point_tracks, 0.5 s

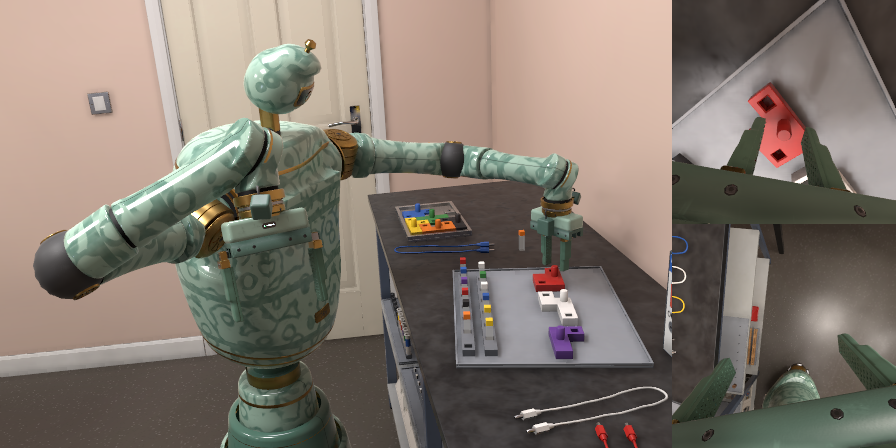R -76 107 937, 19 98 4, -92 20 -33, 110. L 503 88 1573, 8 94 32, 53 23 -82, 40. Base. Camera 702, -9 -94 -33
0: (261.9, 214.8, 0.933)
1: (323.6, 290.2, 0.959)
2: (233.0, 312.5, 0.916)
10: (555.6, 211.5, 1.534)
11: (565.1, 264.9, 1.548)
12: (544.5, 257.7, 1.597)
base: (0.000, 0.000, 0.000)

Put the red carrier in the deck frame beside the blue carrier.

0: (261.9, 214.8, 0.933)
1: (323.6, 290.2, 0.959)
2: (232.9, 312.4, 0.916)
10: (555.4, 219.0, 1.540)
11: (558.0, 269.7, 1.570)
12: (551.1, 267.2, 1.587)
